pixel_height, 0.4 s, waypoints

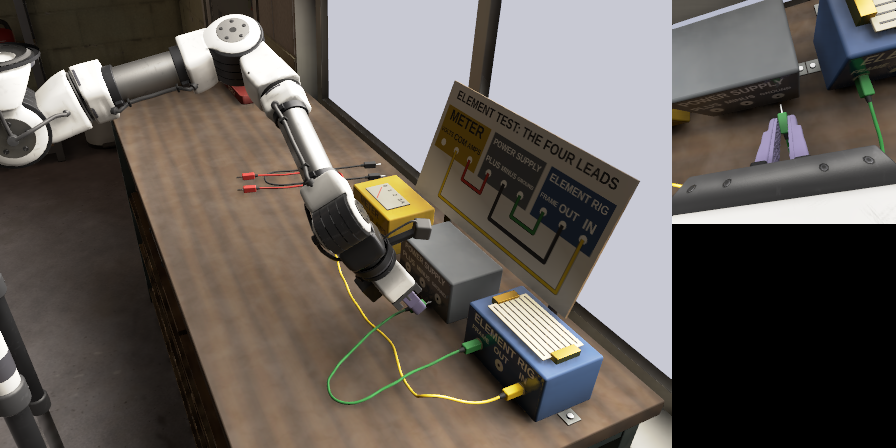R 122 628 745, 52 82 24, 41 0 -91, 12. Base. Camera 671, 0 54 84, 100 0 0

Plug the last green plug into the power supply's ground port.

R416300043500500500488 B500500500
